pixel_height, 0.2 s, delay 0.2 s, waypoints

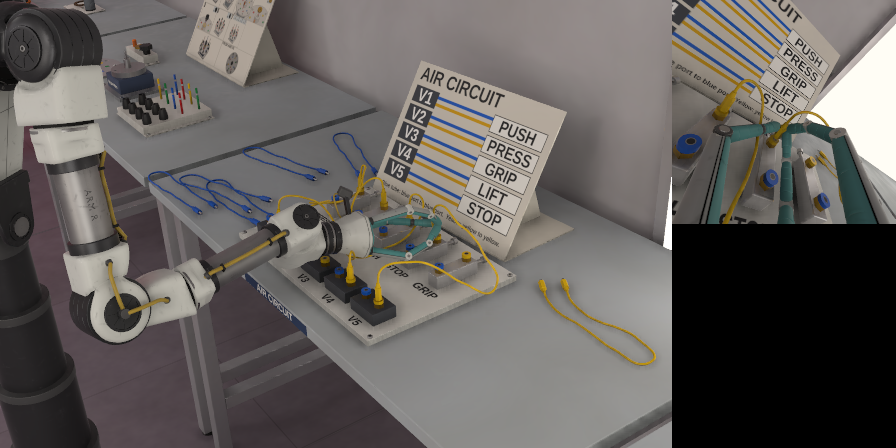R 127 831 1494, 91 16 39, 41 -14 -90, 5, tips 0 -12 198, 6 6 198, -1 6 196. Base. Camera 902, -3 48 88, 100 7 0

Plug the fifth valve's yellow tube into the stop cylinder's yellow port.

R434225073499500500530t500529488i470480483m525481484 B500500500
